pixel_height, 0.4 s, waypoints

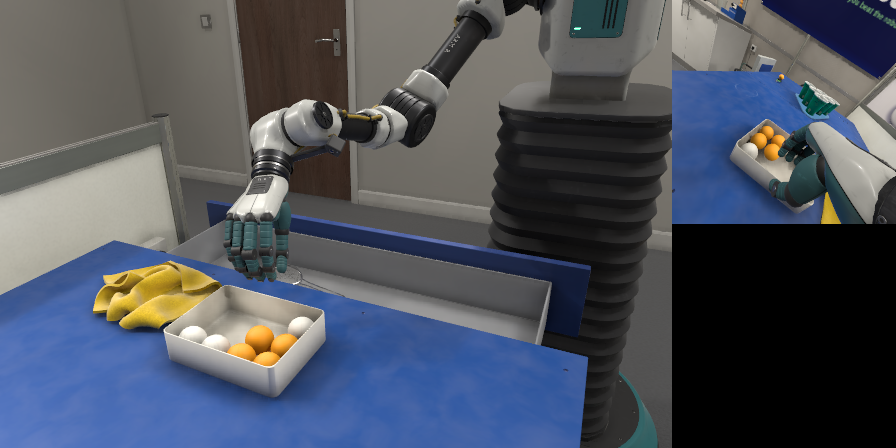R -103 345 635, 7 95 -29, -28 -26 -92, 34, tips 15 22 125, 21 70 125, 4 71 125, -12 71 122, -28 72 109. Camera 578, -2 40 92, 100 4 0

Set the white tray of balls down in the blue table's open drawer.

R272291198504497504487t500507499i500496499m500498500r500500500l500501500
